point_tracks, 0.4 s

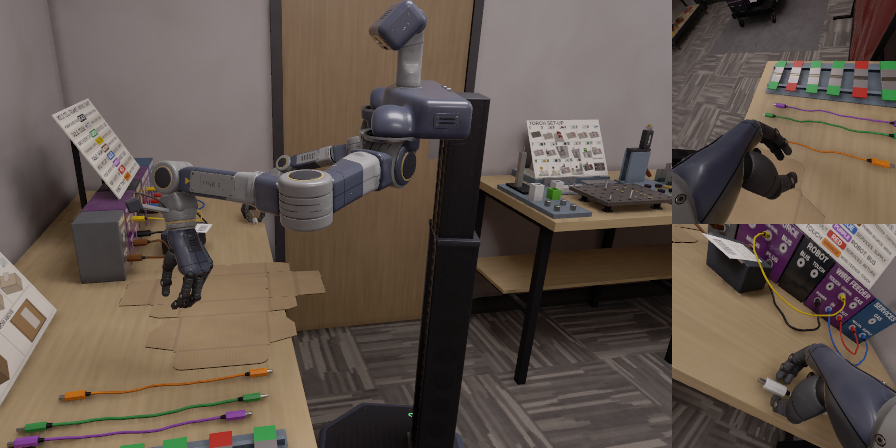R -312 -22 1913, -9 96 27, -98 -4 -19, 24, tips 16 28 124, 23 66 126, 7 67 125, -10 40 66, -21 40 59. L -326 145 996, -41 84 35, -74 -53 40, 24, tips 15 -27 125, 24 -67 125, 6 -67 125, -10 -40 66, -21 -39 59. Base. Camera 667, 2 -94 -35
0: (255.1, 186.7, 1.880)
1: (259.5, 217.6, 1.917)
2: (248.0, 217.1, 1.909)
3: (0.016, 0.028, 0.124)
4: (0.023, 0.066, 0.126)
5: (0.007, 0.067, 0.125)
6: (-0.010, 0.040, 0.066)
7: (-0.021, 0.040, 0.059)
10: (190.5, 245.8, 0.954)
11: (165.1, 288.9, 1.004)
12: (178.7, 302.0, 0.987)
13: (0.015, -0.027, 0.125)
14: (0.024, -0.067, 0.125)
15: (0.006, -0.067, 0.125)
16: (-0.010, -0.040, 0.066)
17: (-0.021, -0.039, 0.059)
base: (0.000, 0.000, 0.000)

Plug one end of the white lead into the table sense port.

0: (255.1, 187.5, 1.882)
1: (256.5, 218.2, 1.916)
2: (251.1, 218.0, 1.912)
3: (0.015, 0.034, 0.125)
4: (0.023, 0.056, 0.126)
5: (0.007, 0.059, 0.125)
6: (-0.010, 0.040, 0.065)
7: (-0.022, 0.040, 0.058)
10: (190.3, 245.7, 0.954)
11: (164.8, 288.7, 1.005)
12: (178.6, 301.9, 0.987)
17: (-0.021, -0.040, 0.059)
